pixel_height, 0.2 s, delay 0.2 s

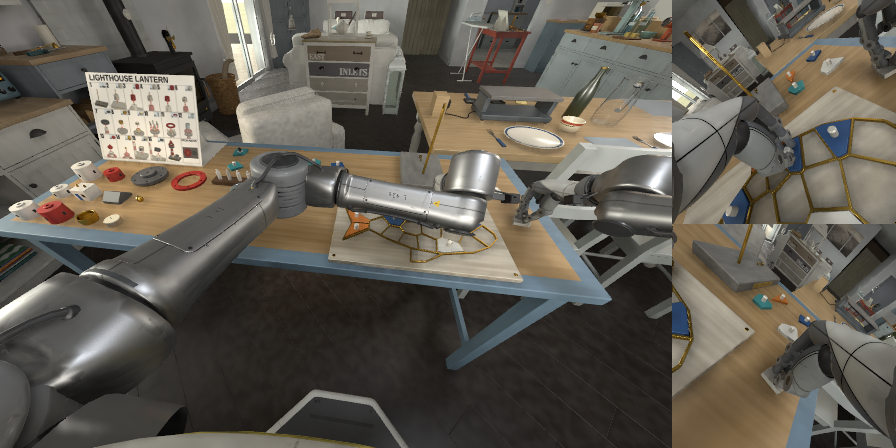R 524 430 452, 1 100 7, -3 -7 100, 1, tips 17 41 134, 26 55 135, 6 60 135, -11 47 60. L 288 416 453, 4 100 8, -25 9 -96, 4, tips 16 -37 134, 26 -59 136, 6 -57 135, -11 -46 60. Base. Head 7 45. Camera 442, 0 71 70, 100 0 0

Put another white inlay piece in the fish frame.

R525214016500500500499t500512496i499495498m500492497r500500500 L441210030500500500511t498508500i500490500m500490500r500501503 B500500500
